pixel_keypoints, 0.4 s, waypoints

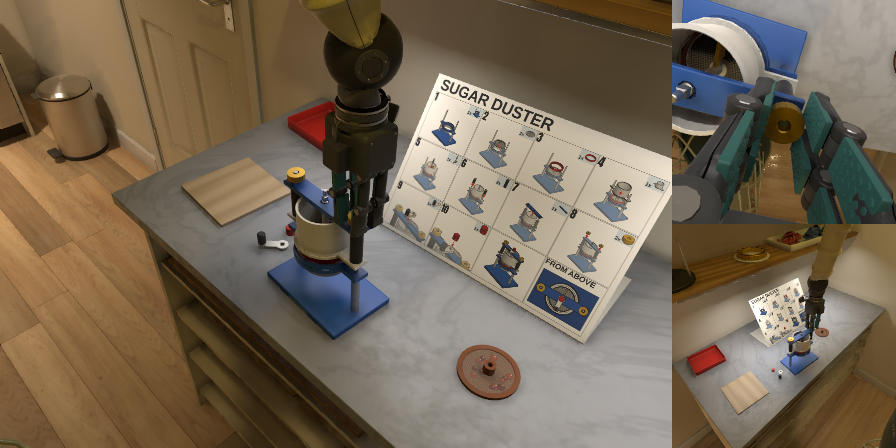R 31 -15 730, 0 75 66, 63 51 -59, 24. Base. Camera 680, 0 -76 -65

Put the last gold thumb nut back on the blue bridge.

R522370500523471499518493500 B500500500
